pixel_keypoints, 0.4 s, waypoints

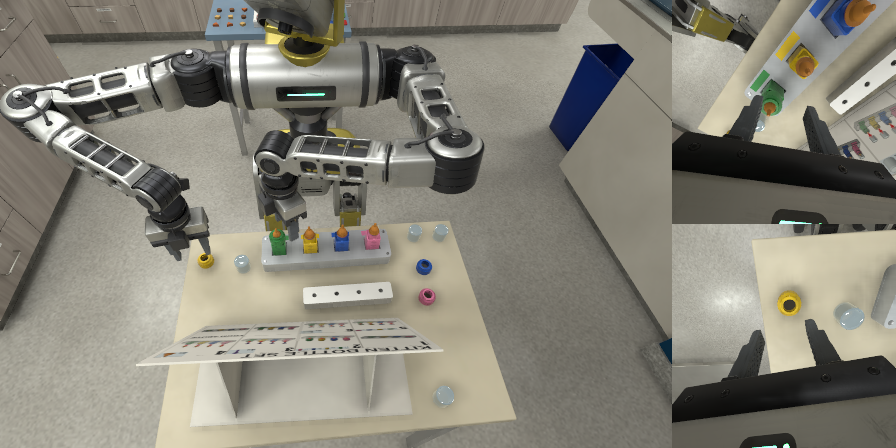R -322 62 809, -3 59 81, 96 -20 17, 52. L -108 3 787, -3 59 80, 55 68 -49, 52. Base. Camera 1614, 2 -59 -81

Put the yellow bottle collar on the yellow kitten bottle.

R349494548349545543381535542 L492450493507513508476498481 B500500500
